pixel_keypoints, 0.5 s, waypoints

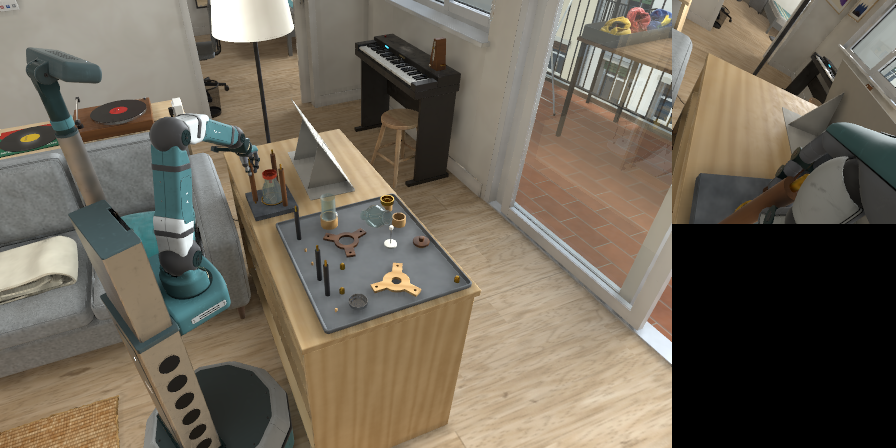R -319 -203 1769, 3 76 65, 28 -63 73, 10, tips 15 31 124, 21 60 125, 4 53 125. Base. Camera 1094, -4 -79 -62

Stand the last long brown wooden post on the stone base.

R410381503415424505416420500t502512497i499488495m500500500 B500500500
